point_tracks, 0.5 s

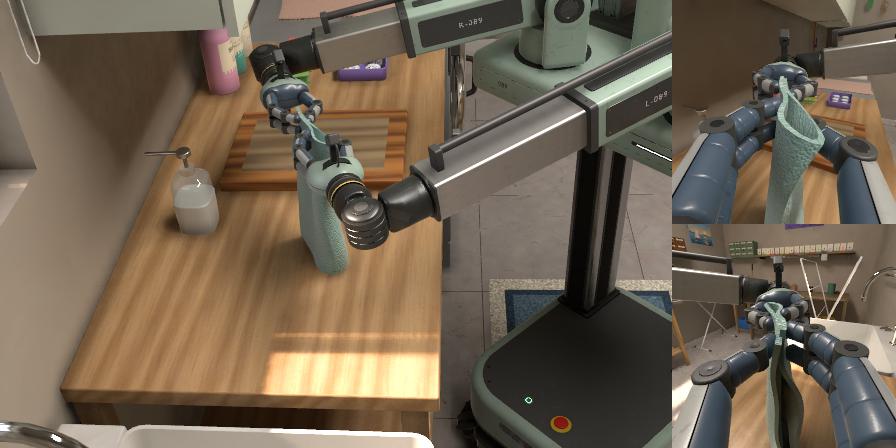R -62 -177 1492, 29 55 -78, -96 21 -21, 2, tips 0 -12 146, 12 8 148, -12 7 147. L -37 -139 1443, -33 -57 76, 94 -23 24, 3, tips 0 12 146, 12 -8 148, -12 -8 147. Camera 1051, -9 -78 -62
0: (282.1, 90.4, 1.586)
1: (305.1, 119.4, 1.495)
2: (292.9, 121.7, 1.490)
3: (0.000, -0.012, 0.146)
4: (0.012, 0.008, 0.148)
5: (-0.012, 0.007, 0.147)
10: (336.4, 177.7, 1.352)
11: (319.2, 138.5, 1.446)
12: (306.3, 141.3, 1.440)
13: (0.000, 0.012, 0.146)
14: (0.012, -0.008, 0.148)
15: (-0.012, -0.008, 0.147)

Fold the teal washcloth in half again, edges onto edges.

0: (308.0, 90.2, 1.607)
1: (331.7, 119.5, 1.516)
2: (320.8, 120.4, 1.511)
3: (0.000, 0.001, 0.141)
4: (0.012, -0.003, 0.143)
5: (-0.012, -0.002, 0.143)
10: (365.9, 175.9, 1.373)
11: (346.2, 138.3, 1.467)
12: (335.1, 139.7, 1.461)
13: (0.000, 0.001, 0.142)
14: (0.012, 0.002, 0.144)
15: (-0.012, 0.001, 0.143)
